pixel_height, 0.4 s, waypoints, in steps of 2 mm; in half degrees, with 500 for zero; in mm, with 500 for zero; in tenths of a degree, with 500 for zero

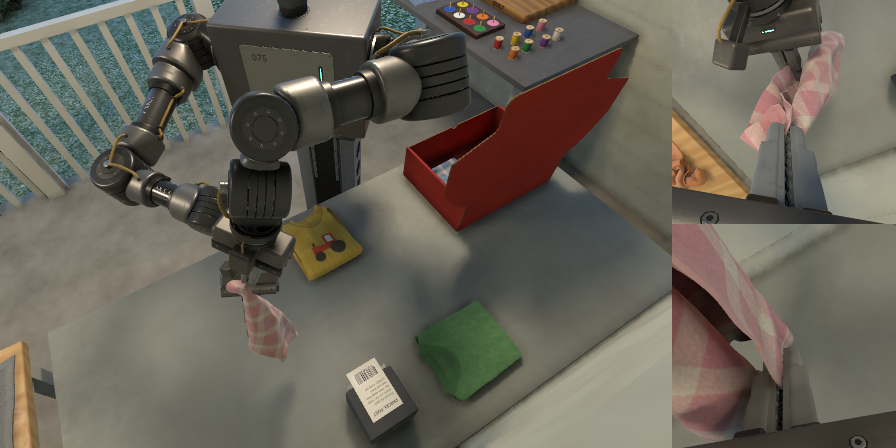R -206 772 284, 5 55 -83, -100 0 -6, 2. L -167 566 298, -26 96 -8, 90 22 -37, 2. Base. Camera 1777, -4 82 58, 100 5 0

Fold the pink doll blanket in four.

R248329502501488500499 L252276603499502499498 B501500500
